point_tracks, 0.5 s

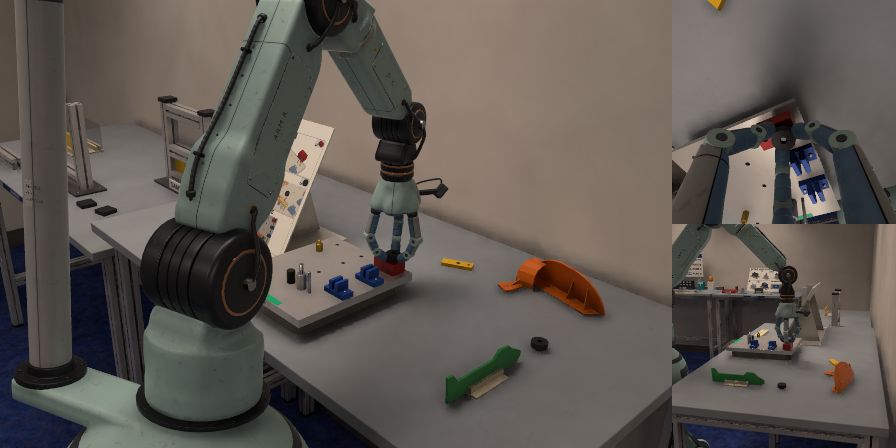R 108 54 1256, 0 93 38, -22 37 -90, 22, tips 0 -20 145, 16 9 145, -18 8 146. Base. Camera 612, 1 -92 -38
0: (395.2, 191.5, 1.211)
1: (394.4, 247.4, 1.275)
2: (391.1, 256.6, 1.237)
3: (0.000, -0.020, 0.145)
4: (0.016, 0.009, 0.145)
5: (-0.018, 0.008, 0.146)
base: (0.000, 0.000, 0.000)

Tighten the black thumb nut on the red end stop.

0: (395.3, 191.4, 1.211)
1: (394.7, 246.4, 1.279)
2: (390.8, 257.5, 1.233)
3: (0.000, -0.024, 0.145)
4: (0.020, 0.012, 0.145)
5: (-0.022, 0.011, 0.146)
